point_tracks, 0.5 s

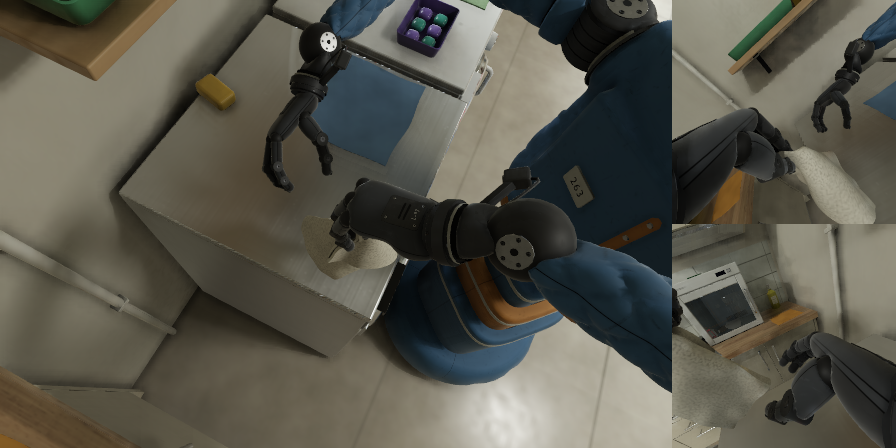R -51 -84 698, 33 91 26, -89 39 -24, 57, tips 17 10 124, 27 84 125, 6 84 124, -16 84 121. L 30 3 523, -28 29 92, 86 51 10, 0, tips 17 -36 125, 24 -54 126, 6 -51 125, -13 -47 121. Camera 1618, 9 -39 -92
0: (280.0, 105.7, 0.667)
1: (325.2, 166.3, 0.707)
2: (284.7, 182.4, 0.688)
3: (0.017, 0.010, 0.124)
4: (0.027, 0.084, 0.125)
5: (0.006, 0.084, 0.124)
6: (-0.016, 0.084, 0.121)
10: (397.4, 191.8, 0.413)
11: (365.1, 229.1, 0.524)
12: (351.9, 221.2, 0.522)
13: (0.017, -0.036, 0.125)
14: (0.024, -0.054, 0.126)
15: (0.006, -0.051, 0.125)
16: (-0.013, -0.047, 0.121)

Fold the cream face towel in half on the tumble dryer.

0: (265.3, 122.3, 0.671)
1: (317.7, 176.2, 0.708)
2: (280.1, 197.3, 0.684)
10: (397.8, 191.7, 0.413)
11: (365.5, 229.0, 0.524)
12: (352.4, 221.1, 0.522)
13: (0.022, -0.074, 0.106)
14: (0.022, -0.032, 0.116)
15: (0.006, -0.039, 0.119)
